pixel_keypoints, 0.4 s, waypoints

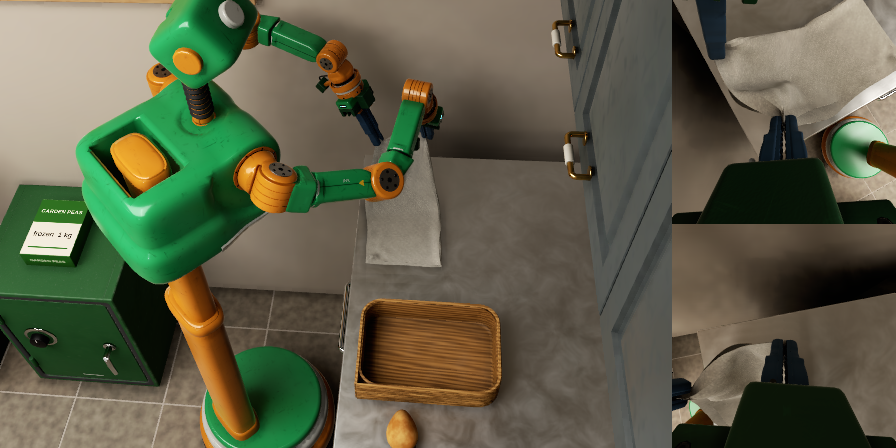R 208 -205 1718, 20 24 95, 93 27 -26, 2. L 93 -194 1720, 44 69 57, -51 72 -47, 3. Camera 1394, -6 -61 -79

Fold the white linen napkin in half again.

R590277454592311457599313458 L520249459541320459545314457
